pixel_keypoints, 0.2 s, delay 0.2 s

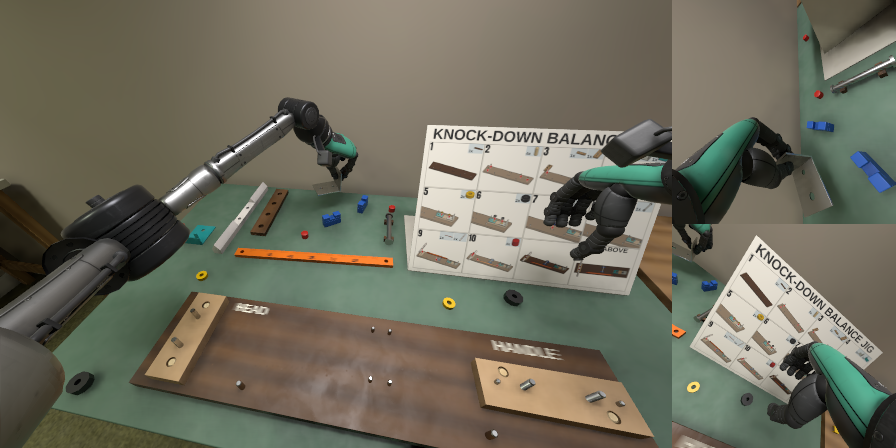R 337 15 351, 2 74 67, 18 -66 73, 52, tips 15 13 124, 21 80 125, 4 80 125, -12 81 122, -28 83 110. L 7 -133 653, -11 49 87, -92 27 -27, 0, tips 15 -40 124, 23 -52 125, 6 -53 124, -10 -42 56, -22 -42 51. Base. Head 10 34. Camera 438, -2 -74 -67

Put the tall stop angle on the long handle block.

R794400500743543495716489504t500500500i500500500m500500500r500500500l500500500 L508373472497428476507424478t503479491i497511496m499509496r500500500l501501500 B500500500
